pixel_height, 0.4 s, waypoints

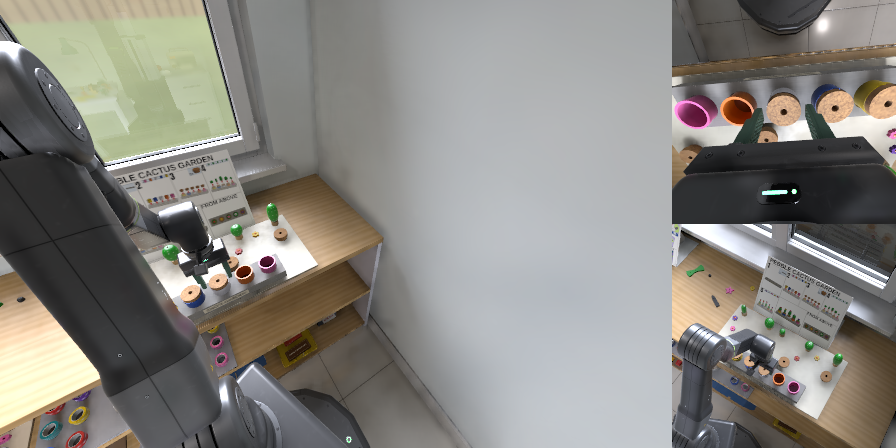R -343 609 419, 0 100 0, -85 0 -53, 60. Base. Camera 702, 0 69 73, 100 0 0

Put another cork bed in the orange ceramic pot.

R218262105500500500500
